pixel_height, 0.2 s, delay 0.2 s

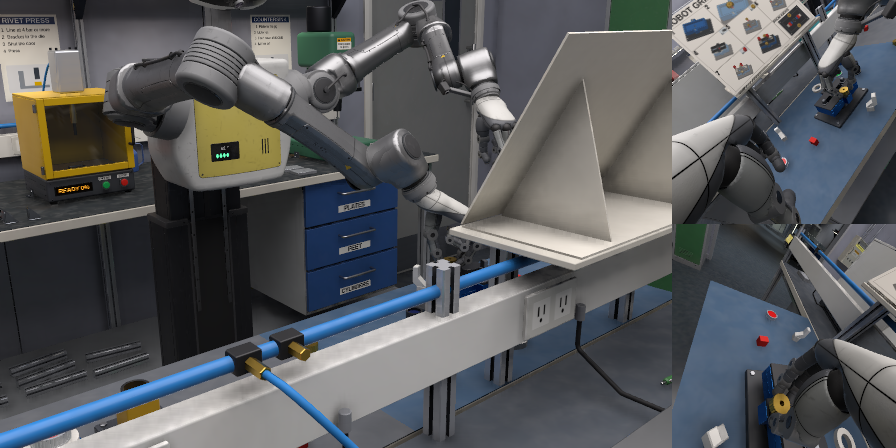R 206 417 1201, -1 100 0, 100 1 9, 17, tips 16 35 134, 26 69 135, 7 67 135, -11 45 61. L 340 288 1476, 0 100 0, -31 0 95, 12, tips 16 -31 122, 18 -71 123, 7 -47 80, -11 -43 71. Camera 501, 0 27 96, 100 2 0

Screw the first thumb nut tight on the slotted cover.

R448259084499594499485t500512496i499493498m500496498r500501500 L490162213500500500499t500500500i500500500m500499500r500500500
